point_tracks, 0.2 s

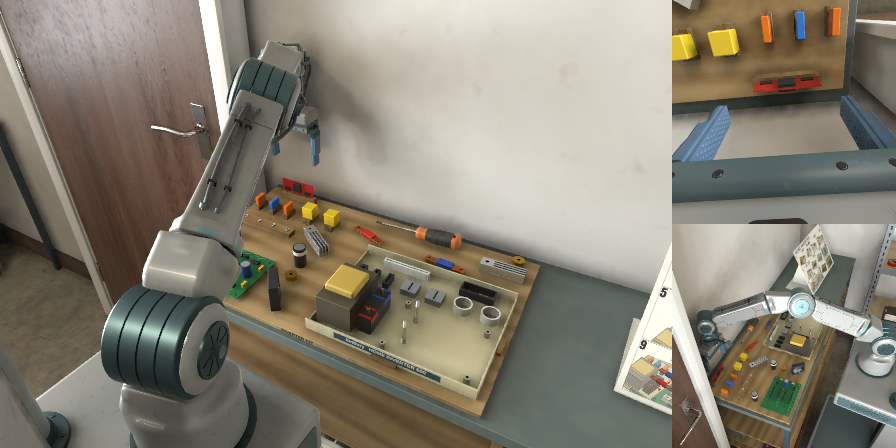R -98 -166 1211, 3 82 58, -86 -28 43, 104. Base. Camera 702, -2 -82 -57
0: (290.3, 106.1, 1.141)
1: (316.0, 159.5, 1.184)
2: (273.3, 148.1, 1.237)
base: (0.000, 0.000, 0.000)

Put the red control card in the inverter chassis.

0: (291.9, 121.1, 1.169)
1: (317.0, 172.8, 1.211)
2: (275.3, 161.0, 1.265)
